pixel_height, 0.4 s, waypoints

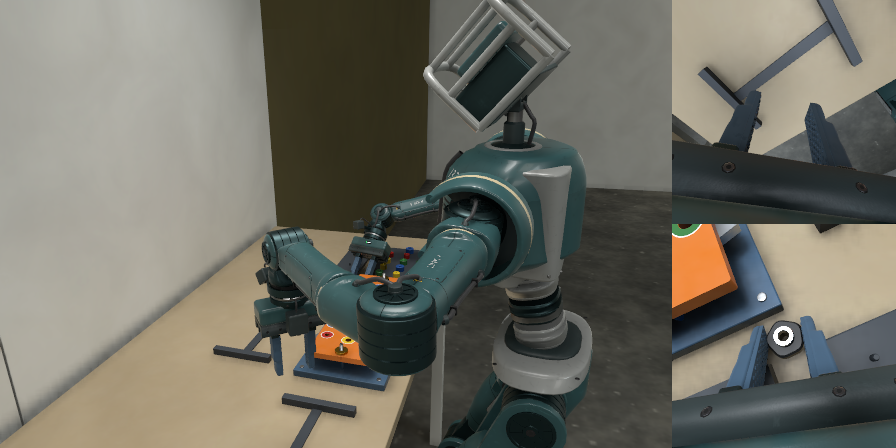R 42 681 1439, -38 70 -61, -85 0 53, 32. L -89 532 802, 0 100 0, 93 0 36, 44. Base. Camera 699, -1 34 94, 100 4 0

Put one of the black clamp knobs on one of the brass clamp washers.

R358273035500500500488 L294362168 B500500500
